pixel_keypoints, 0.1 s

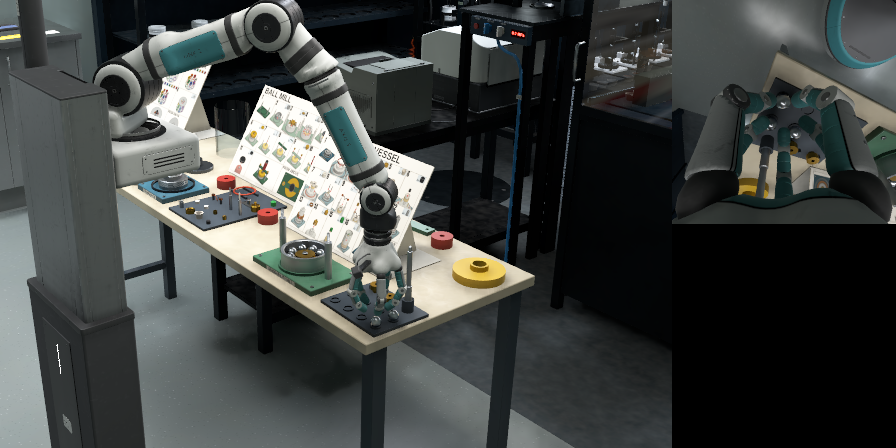R 85 172 1974, -1 92 40, -16 -40 91, 40, tips 0 -28 146, 27 -9 146, 16 22 147, -17 23 146, -26 -8 146. Base. Camera 1855, 1 -92 -40

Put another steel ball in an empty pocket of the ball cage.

R540546502541631500535610503t500500500i500501500m500500499r500501500l500500500 B500500500
